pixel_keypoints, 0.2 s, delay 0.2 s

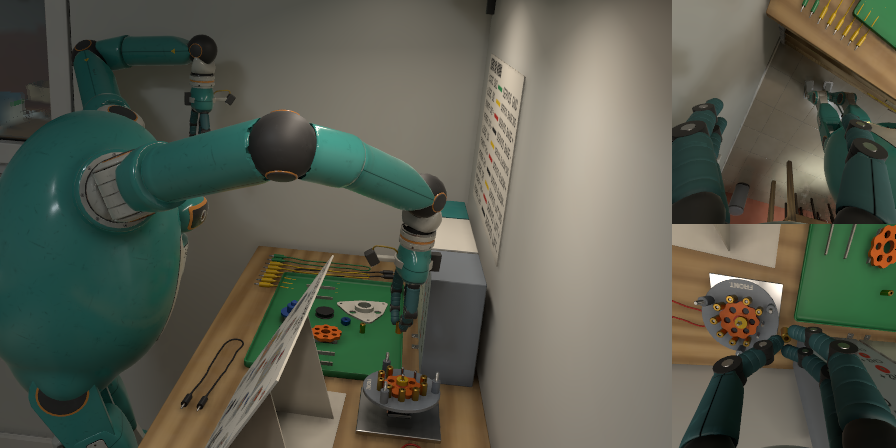R 118 168 1248, -11 91 39, -8 -40 91, 0, tips 0 -9 145, 12 12 147, -12 4 145. L -336 -196 1787, -6 95 31, 34 32 -89, 126, tips 0 75 145, 12 -74 147, -12 -74 147. Base. Camera 691, 7 -95 -31

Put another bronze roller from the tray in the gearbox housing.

R581594485571690484571678489t500506498i500492497m500500500 L366310500 B500500500
